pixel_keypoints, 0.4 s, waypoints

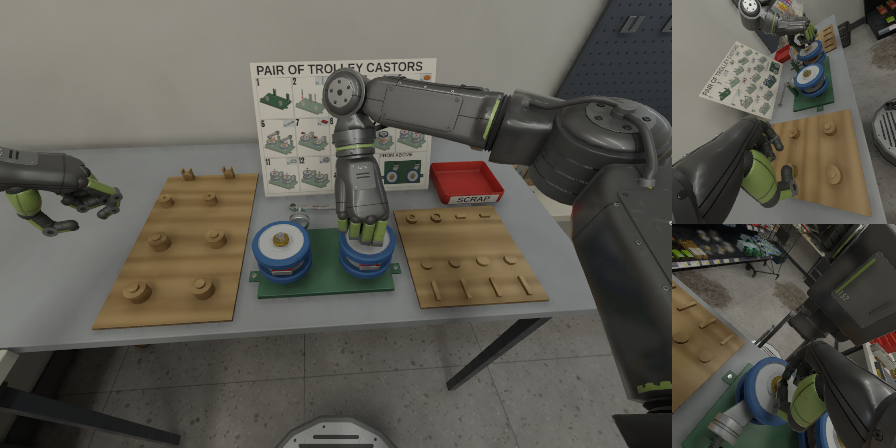R 53 20 493, -1 67 74, 18 73 -66, 2, tips 18 33 106, 18 57 108, 6 44 70, -10 40 62, -21 40 56. L -367 0 431, 0 66 75, -83 42 -36, 13, tips 18 -27 106, 17 -67 107, 6 -44 75, -10 -40 66, -22 -39 59. Base. Head 0 48. Camera 489, 0 -67 -75

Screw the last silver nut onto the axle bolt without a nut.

R537436504531510499527521508t500504498i501494497m500500495r500501496l500501497 L193400500243506498272491502t500500500i500500500m500500500r500500500l500500500 B500500500 E501499
